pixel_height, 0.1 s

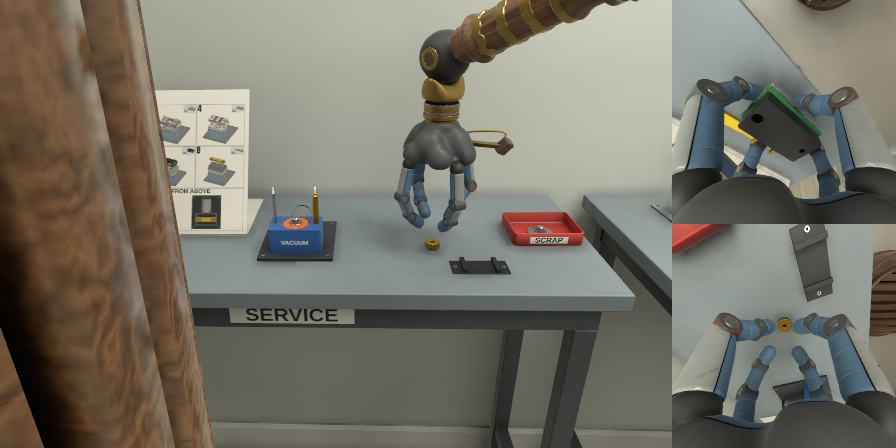R 173 397 866, 0 100 0, -93 0 -37, 43, tips 0 -31 179, 31 0 179, 0 32 179, -31 0 179. L -438 434 793, 0 100 0, -3 0 -100, 50, tips 0 34 178, 54 0 178, 0 -36 178, -55 0 178. Base. Camera 465, -1 43 90, 100 2 0

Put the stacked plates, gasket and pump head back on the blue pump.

R433215068500500500499t500500500i501500500m500500500r500500500 L090254040500500500485t500481491i473500491m499527486r529501491 B500500500
